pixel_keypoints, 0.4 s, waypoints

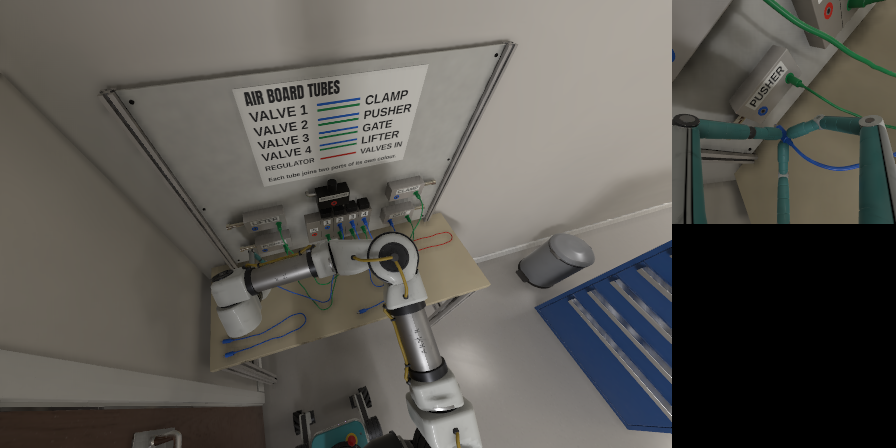R -230 135 831, -5 -23 97, 35 91 24, 9, tips 0 -9 166, 10 5 166, -11 5 166. Base. Head -16 53. Camera 863, 0 -59 -80

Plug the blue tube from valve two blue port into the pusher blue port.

R423573522430547520433554517t500500500i489499495m512498493 B500500500 E500500
